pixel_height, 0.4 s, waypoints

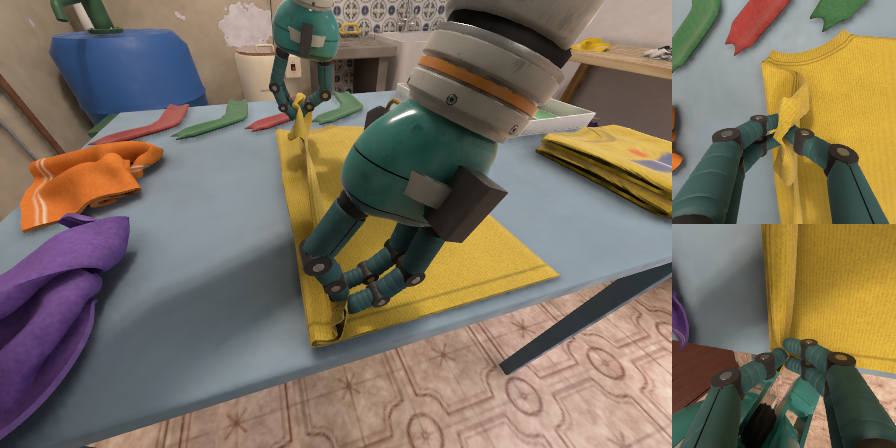R 8 180 113, -36 93 -10, 89 38 25, 0, tips 0 -5 143, 12 7 145, -12 7 145. L -67 140 447, -24 94 23, 97 22 8, 0, tips 0 7 143, 12 -7 146, -12 -7 146. Base. Head 14 43. Camera 227, 0 68 73, 100 0 0

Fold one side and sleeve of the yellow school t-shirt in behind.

R337285054501500497500t500509495i500491496m500491496 L280098105497489498501t500490495i500510496m500510496 B500500500 E501500
